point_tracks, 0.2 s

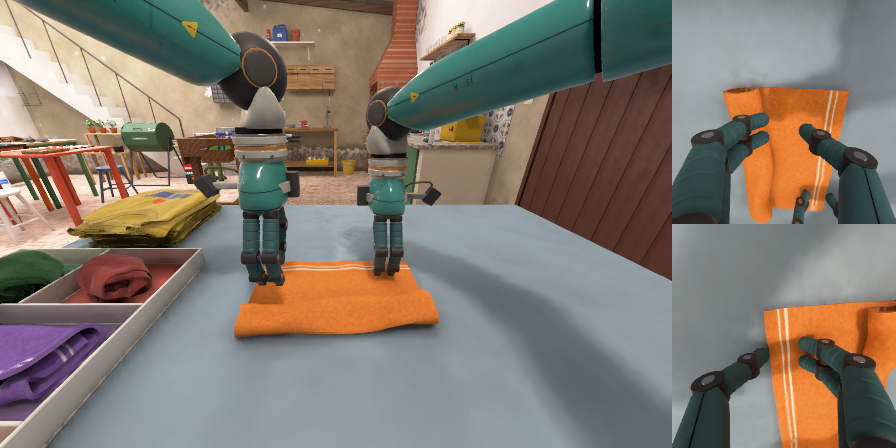R 81 64 424, 1 94 34, -1 34 -94, 31, tips 0 -25 146, 12 23 146, -12 24 146. L -88 59 343, 0 93 38, 1 -38 93, 32, tips 0 25 146, 12 -24 146, -12 -24 147. Base. Head 0 24. Camera 250, 0 -91 -41
0: (385.1, 192.2, 0.384)
1: (378.5, 252.6, 0.448)
2: (383.4, 266.5, 0.400)
3: (0.000, -0.025, 0.146)
4: (0.012, 0.023, 0.146)
5: (-0.012, 0.024, 0.146)
10: (264.1, 180.5, 0.298)
11: (278.0, 254.8, 0.367)
12: (268.9, 274.5, 0.319)
13: (0.000, 0.025, 0.146)
14: (0.012, -0.024, 0.146)
15: (-0.012, -0.024, 0.147)
base: (0.000, 0.000, 0.000)
head: (0.000, 0.422)

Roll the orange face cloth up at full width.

0: (385.0, 193.5, 0.385)
1: (378.5, 253.6, 0.449)
2: (383.5, 267.9, 0.400)
3: (0.000, -0.026, 0.146)
5: (-0.012, 0.023, 0.146)
10: (269.5, 178.4, 0.323)
11: (281.4, 248.9, 0.391)
12: (273.4, 266.1, 0.342)
